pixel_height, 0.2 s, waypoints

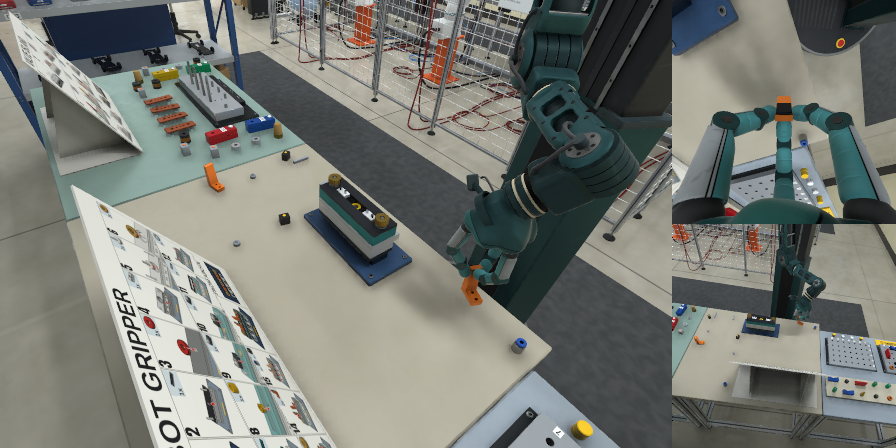R 251 467 393, 0 100 0, 95 0 -30, 9, tips 0 -18 152, 15 9 152, -3 2 145. Base. Camera 551, 2 68 73, 100 -4 0

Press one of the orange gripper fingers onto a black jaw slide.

R472255114500491500491t500513494i484491492m501499500 B500500500
